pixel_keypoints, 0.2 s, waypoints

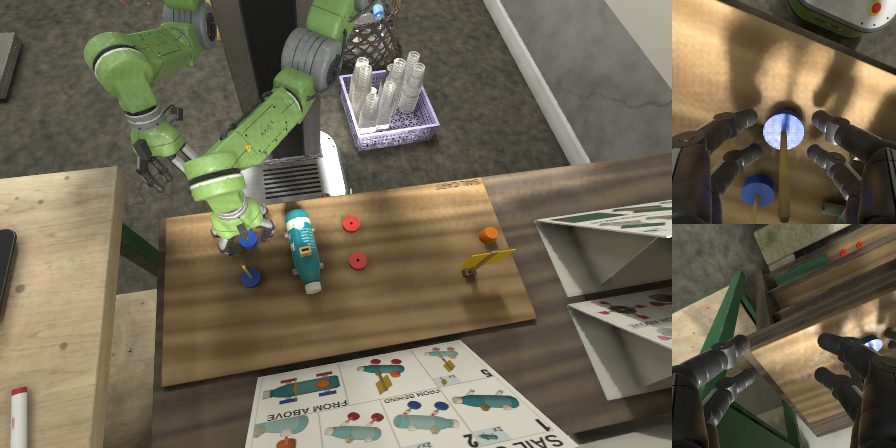R -338 -87 734, 5 67 74, 98 12 -17, 61, tips 18 -38 146, 18 38 146, -18 38 147, -18 -37 146. L -196 29 750, -5 40 91, 88 -42 23, 48, tips 19 32 146, 18 -32 147, -18 -29 146, -18 31 147. Base. Camera 740, 5 -41 -91

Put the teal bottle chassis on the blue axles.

R321369486328441485367440493t500500500i500500500m500500500r500500500 L394469444421499452394518453t500500500i500501500m500497501r500501500 B500500500
